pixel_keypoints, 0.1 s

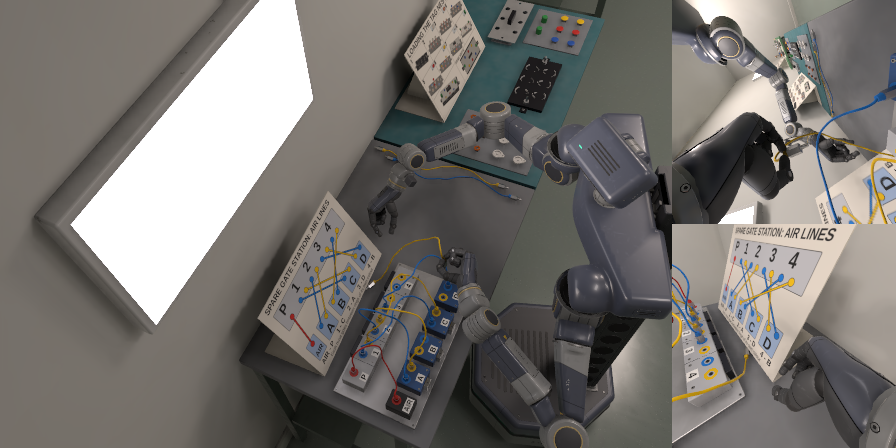R 148 22 1836, 18 92 36, -98 20 -1, 8, tips 15 30 124, 16 64 126, 7 43 74, -10 40 66, -21 39 59. L 277 85 1597, -69 -39 61, -65 71 -28, 0, tips 16 -36 107, 19 -54 108, 7 -45 63, -10 -43 55, -22 -42 51. Base. Camera 1633, -11 -55 -83

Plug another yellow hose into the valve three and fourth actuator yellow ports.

R542455507553508507541512507t500500499i500500500m500500500r500501499l501500499 L639563496598538496603530496t502492496i501507496m500501501r500500500l501500500 B500500500
